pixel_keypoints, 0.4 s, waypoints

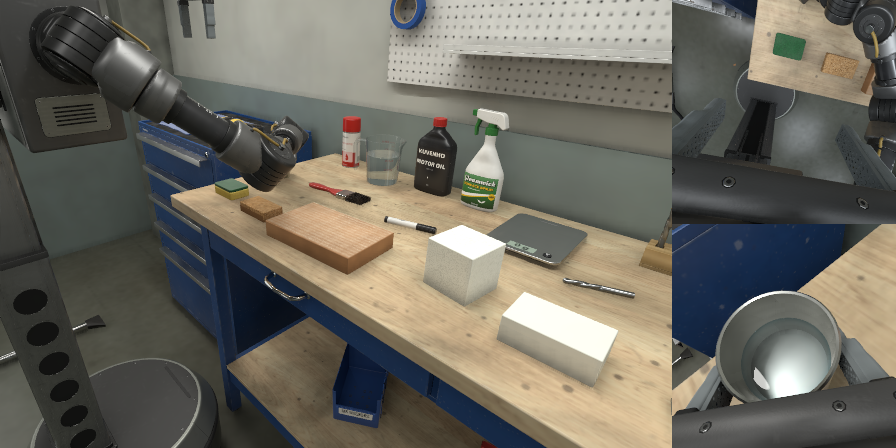R -202 -197 1367, -19 22 96, 97 -8 21, 82. L -343 -478 1000, -1 90 43, 70 31 -64, 110. Camera 1343, 1 -90 -43

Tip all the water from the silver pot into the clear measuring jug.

R441380490426402492453400490 L356137500
